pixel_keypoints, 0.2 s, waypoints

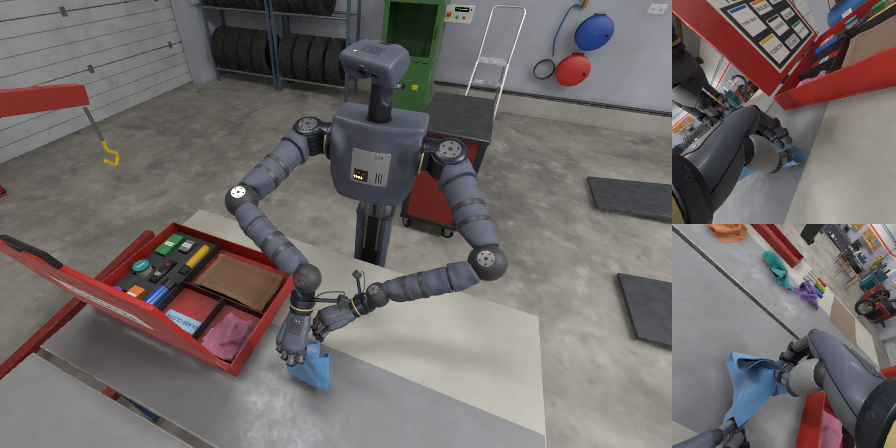R -92 350 840, -1 74 67, -30 64 -71, 1, tips 16 42 123, 21 57 125, 4 58 125, -13 54 122, -27 55 110. L -48 333 989, -39 75 53, 87 12 47, 6, tips 15 -37 124, 21 -57 125, 4 -58 125, -13 -58 122, -27 -60 109. Base. Camera 982, 1 -74 -67

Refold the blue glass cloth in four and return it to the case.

R462659500465690497463697504t501511495i499492497m500497498r500499500l500500500 L491628492483662496479662501t501497499i500502500m500501500r500501500l500501500 B500500500
